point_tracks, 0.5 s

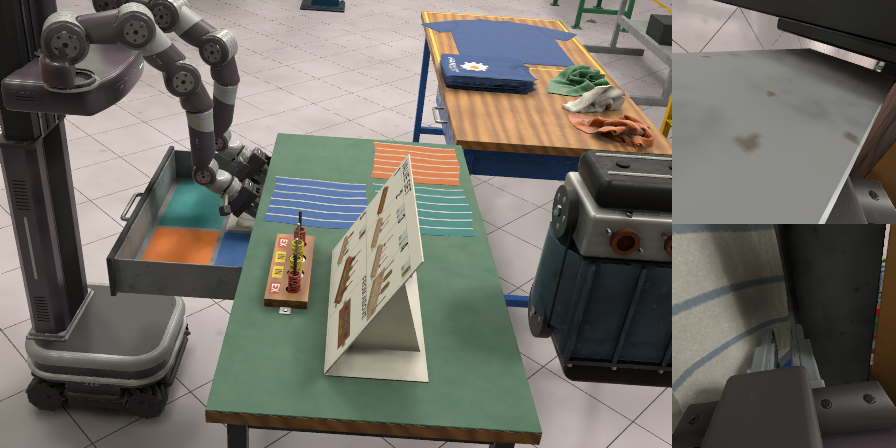R -186 -17 2025, 75 56 35, 66 -63 -41, 17. L -180 -121 2203, 75 59 30, 66 -64 -39, 17. Base. Camera 1732, 6 -86 -51
0: (234.9, 192.2, 1.983)
1: (264.8, 221.0, 2.033)
2: (273.1, 212.6, 2.018)
10: (245.4, 159.0, 2.167)
11: (280.0, 179.3, 2.196)
12: (272.3, 187.4, 2.210)
base: (0.000, 0.000, 0.000)

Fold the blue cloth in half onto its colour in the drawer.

0: (232.9, 187.9, 1.977)
1: (263.0, 217.0, 2.026)
2: (271.3, 208.5, 2.011)
10: (244.6, 155.3, 2.160)
11: (279.4, 175.7, 2.189)
12: (271.7, 183.8, 2.203)
